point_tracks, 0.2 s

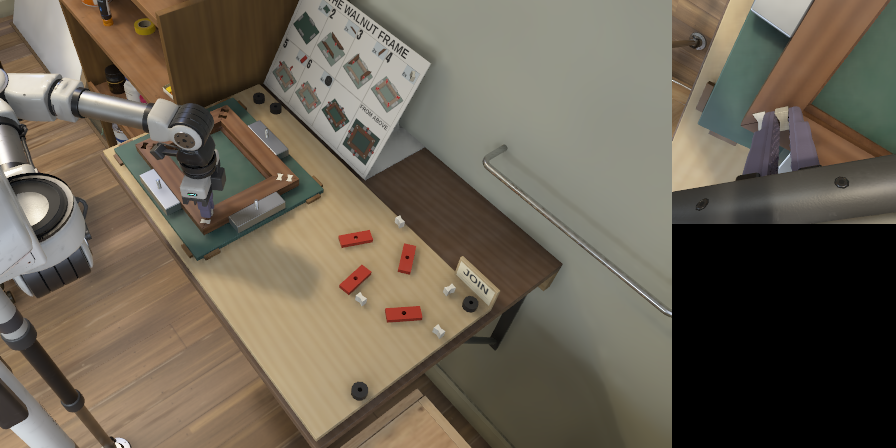R -265 -32 1241, -4 62 78, 12 -77 62, 11. Base. Camera 1028, 5 -62 -78
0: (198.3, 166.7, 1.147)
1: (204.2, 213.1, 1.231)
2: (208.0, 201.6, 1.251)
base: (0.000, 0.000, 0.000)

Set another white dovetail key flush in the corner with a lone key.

0: (198.4, 167.8, 1.150)
1: (205.0, 211.9, 1.237)
2: (207.5, 204.4, 1.250)
